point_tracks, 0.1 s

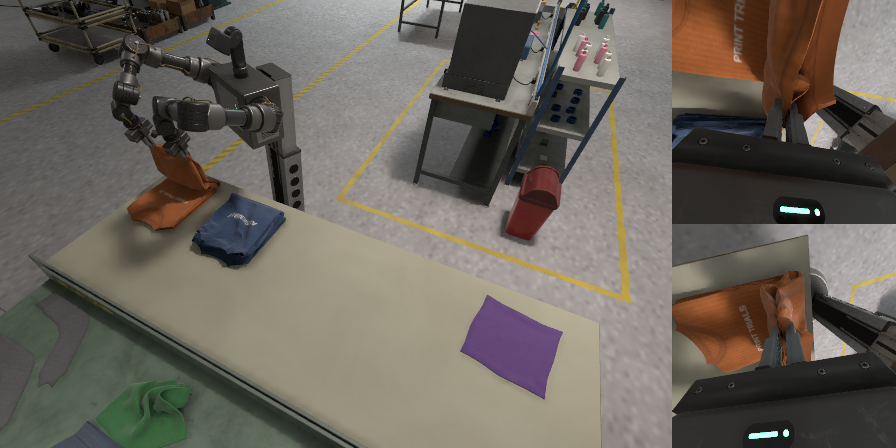R -854 -366 1640, 17 52 84, 41 -81 41, 8. L -670 -298 1578, 5 47 88, 43 -80 41, 7. Base. Camera 2016, 2 -70 -72
0: (134.3, 124.8, 1.539)
1: (149.2, 146.3, 1.634)
2: (152.9, 142.1, 1.646)
10: (173.0, 137.9, 1.472)
11: (186.9, 154.1, 1.583)
12: (183.3, 158.5, 1.572)
base: (0.000, 0.000, 0.000)

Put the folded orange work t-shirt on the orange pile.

0: (132.0, 129.2, 1.537)
1: (147.6, 149.9, 1.633)
2: (150.9, 146.0, 1.643)
10: (170.6, 142.3, 1.468)
11: (185.0, 157.8, 1.580)
12: (181.5, 162.2, 1.570)
